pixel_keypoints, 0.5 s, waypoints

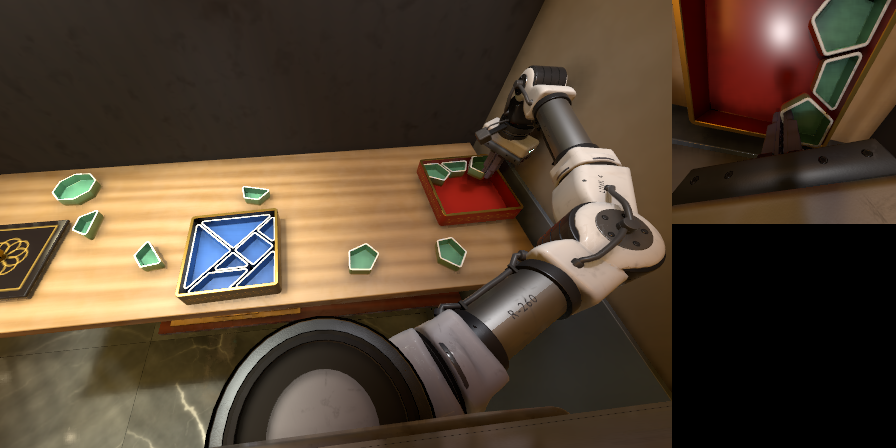R 389 -134 709, 0 58 81, -57 -67 48, 2. Base. Head -6 54. Camera 548, 0 -59 -81

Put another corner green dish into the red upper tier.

R670366522650427521645421515
